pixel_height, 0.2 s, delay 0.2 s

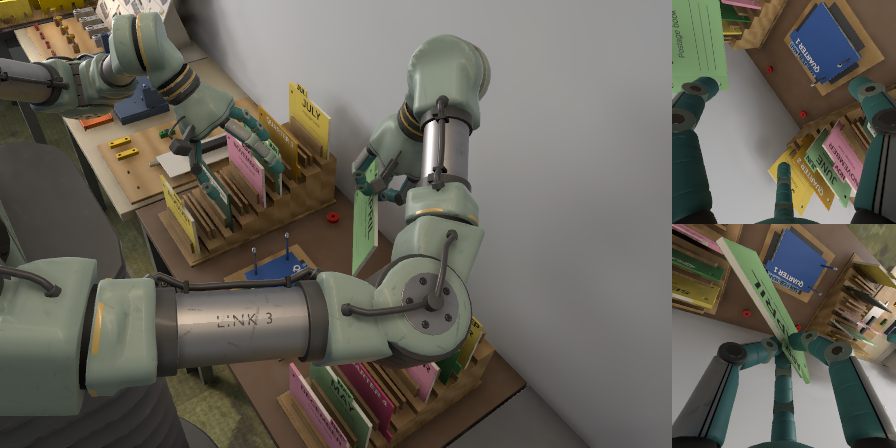R 93 555 593, -22 95 21, -51 -29 81, 0, tips 0 -6 145, 10 7 147, -5 2 146. L -107 590 680, 59 80 -9, -77 52 -36, 138, tips 0 77 147, 67 -39 146, -66 -38 146. Base. Camera 870, 4 73 68, 100 -5 0

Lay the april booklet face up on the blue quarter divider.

R345206276508546536529t500523484i468481472m529485473 L284187276507530465501t500500500i500501500m500500500 B500500500
